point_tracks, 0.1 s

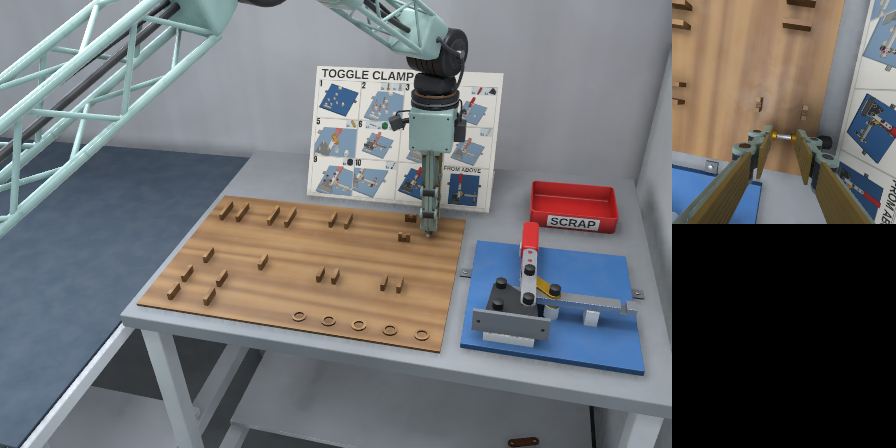R 196 -21 1280, 4 87 50, 25 -49 83, 37. Base. Camera 744, -6 -83 -55
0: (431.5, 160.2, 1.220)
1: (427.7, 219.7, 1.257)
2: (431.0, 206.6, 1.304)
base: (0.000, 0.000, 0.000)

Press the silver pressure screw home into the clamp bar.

0: (432.0, 150.9, 1.208)
1: (429.3, 206.9, 1.260)
2: (430.4, 202.4, 1.277)
